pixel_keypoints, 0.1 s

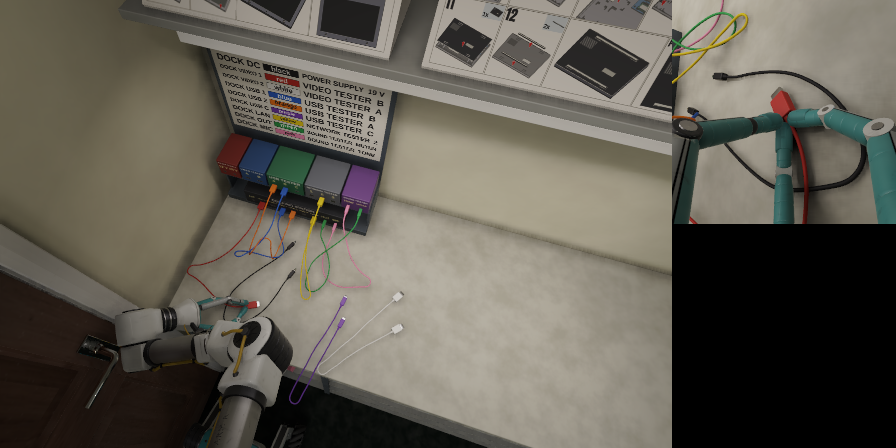R -267 232 1099, 70 -2 71, -56 60 57, 2, tips 0 -8 199, 10 5 199, -3 2 200. Base. Camera 1097, 1 -47 -88

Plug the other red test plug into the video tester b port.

R367629488408616491406619487t500504498i494497498m507496497 B500500500
